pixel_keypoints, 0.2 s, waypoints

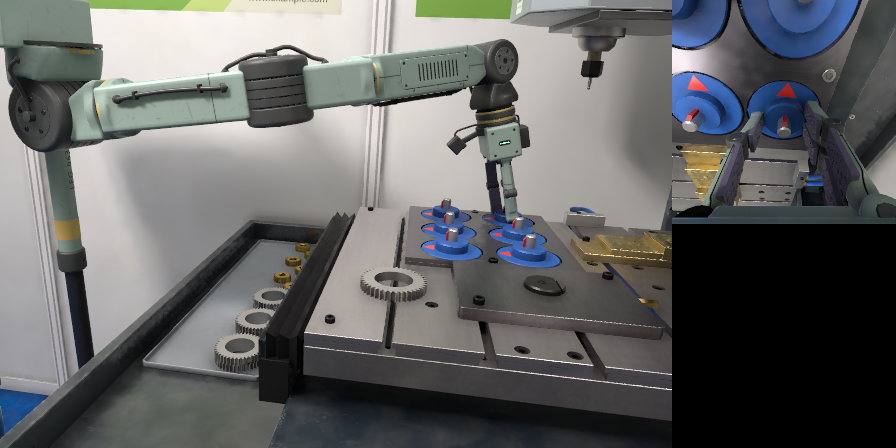R 300 -30 902, 21 94 28, 6 -29 95, 45. Base. Camera 1111, 4 -95 -29

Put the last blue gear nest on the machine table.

R661374501673480507665468495 B500500500
